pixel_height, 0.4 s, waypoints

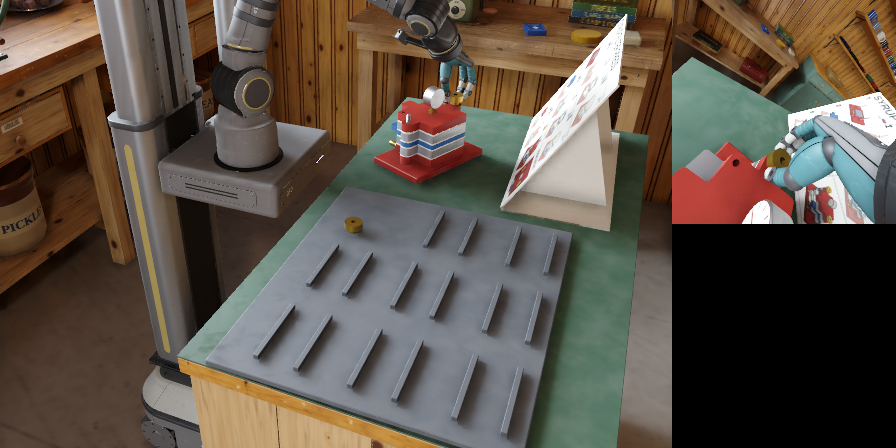R 241 533 1291, 0 100 0, 80 0 60, 23, tips 13 21 105, 18 56 105, 4 57 105. Base. Camera 657, 0 55 84, 100 1 0

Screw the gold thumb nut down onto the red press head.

R454094124500558500485t501520493i499488495m500492497
